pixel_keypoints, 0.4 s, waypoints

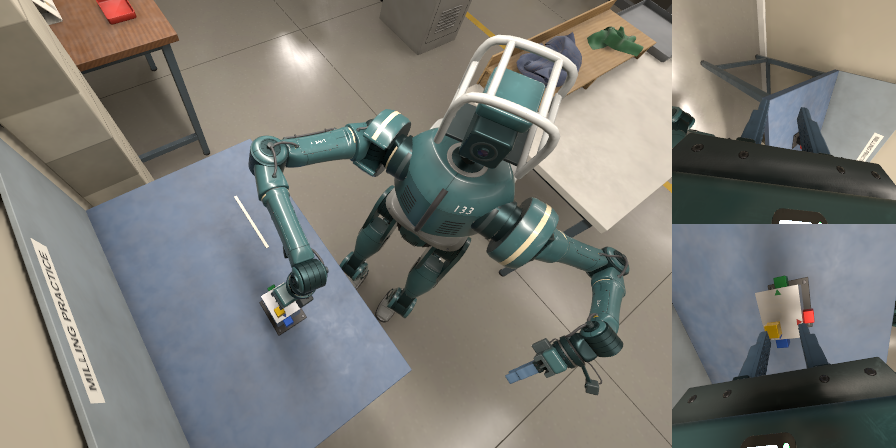R -124 189 908, -33 38 86, 77 -43 48, 38. L 436 372 851, -71 57 42, -58 -14 -80, 38. Base. Camera 1092, 9 -43 -90

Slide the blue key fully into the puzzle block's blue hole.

R459495577440545544457532551 L723694500673728500677721500 B500500500
